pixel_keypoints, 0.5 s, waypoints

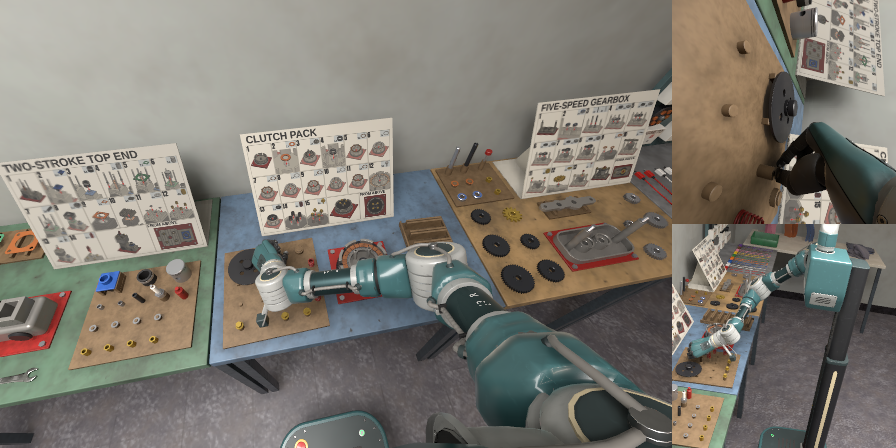R -155 93 811, 34 -8 94, -88 -38 28, 0, tips 15 38 125, 16 54 126, 6 45 65, -10 42 58, -22 41 52. Base. Head -11 53. Camera 1528, 0 -60 -80

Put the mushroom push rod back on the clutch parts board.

R420563502t501507498i501492498m500500500r500499501l501499501 B500500500
